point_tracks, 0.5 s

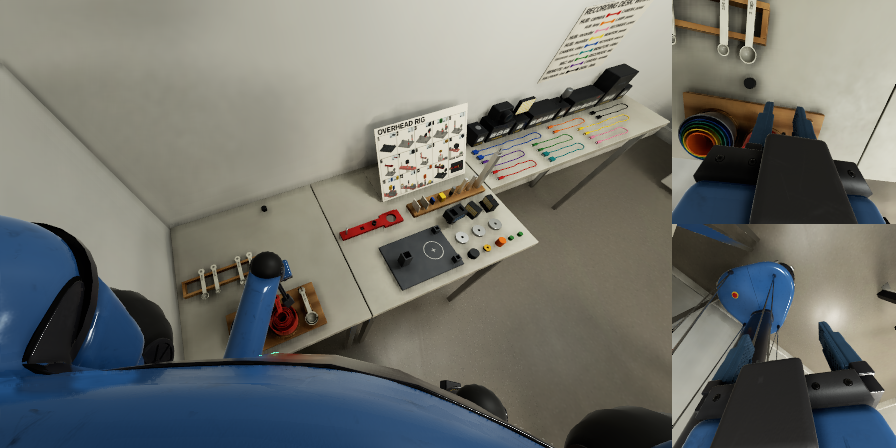R 230 419 626, 0 53 85, 98 18 -11, 94. L -185 173 856, -9 32 94, 92 -33 20, 30. Base. Head 12 58. Camera 927, 0 -53 -85
0: (454.0, 407.2, 0.524)
1: (409.7, 398.8, 0.632)
2: (460.1, 411.2, 0.619)
10: (271.5, 272.4, 0.742)
11: (284.0, 274.9, 0.861)
12: (268.7, 280.8, 0.851)
base: (0.000, 0.000, 0.000)
head: (0.209, 1.011)

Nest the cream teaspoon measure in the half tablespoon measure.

0: (453.9, 407.0, 0.524)
1: (409.7, 398.7, 0.632)
2: (460.1, 411.0, 0.619)
10: (243.1, 258.0, 0.779)
11: (258.5, 262.1, 0.897)
12: (243.5, 267.5, 0.887)
